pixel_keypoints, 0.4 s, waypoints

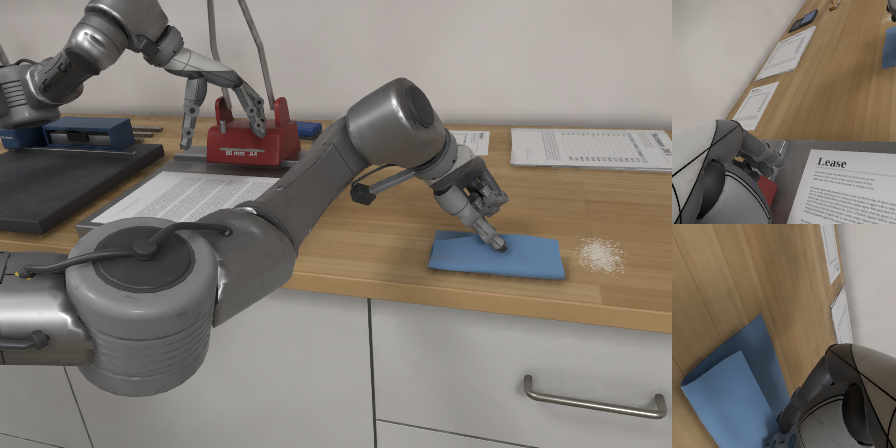R 211 18 759, 63 77 8, 28 -32 90, 0, tips 17 41 136, 20 54 135, 7 49 68, -11 46 61. L -181 -143 933, 6 89 45, -88 26 -40, 104, tips 9 10 133, 25 -112 135, 6 -113 135, -11 -113 131. Camera 1275, -6 -89 -45

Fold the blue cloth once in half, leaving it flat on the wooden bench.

R603403557657508545658501549t502517495i501486494m500500500r500500500 L376254501350379501423355501
